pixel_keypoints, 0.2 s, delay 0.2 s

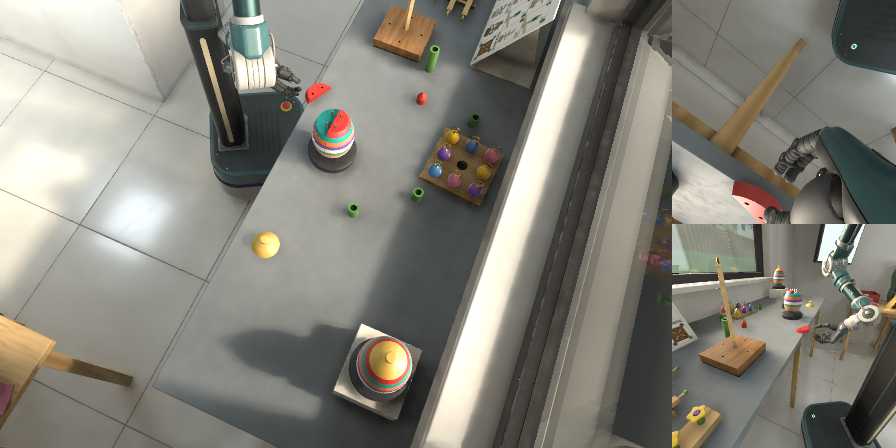R -119 -408 1516, 92 39 -7, -8 36 93, 32, tips 15 23 124, 23 71 125, 6 71 125, -10 41 66, -22 39 60. Base. Camera 2061, 4 -38 -93

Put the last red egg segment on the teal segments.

R425272500462288502462302497t500500500i500500500r500500500l500500500
